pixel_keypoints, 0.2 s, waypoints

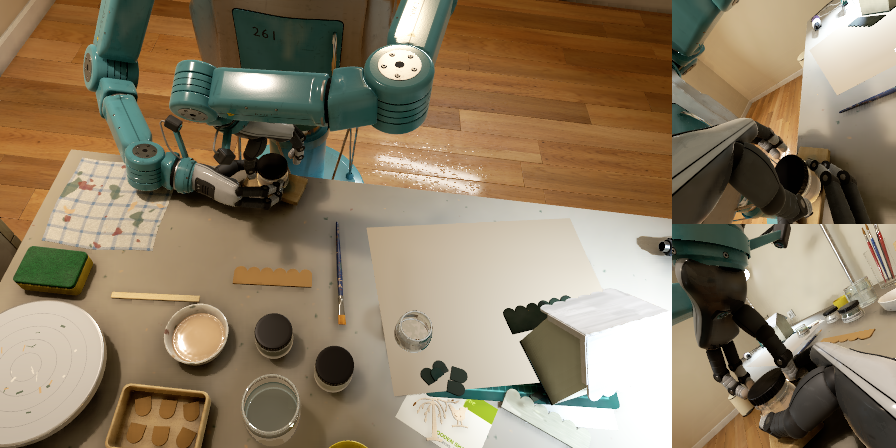R -120 -88 879, 84 -25 49, 50 71 -50, 47, tips 15 12 124, 21 73 125, 4 75 125. L -111 -107 856, -7 55 83, -86 39 -33, 71, tips 15 -3 125, 21 -89 125, 4 -89 125. Camera 1485, 8 -55 -83

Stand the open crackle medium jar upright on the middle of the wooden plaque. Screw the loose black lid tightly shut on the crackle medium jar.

R372448500429415496440442504t502531493i500482495m499490497 L433334498416422496456393499t500499500i500500500m500500500
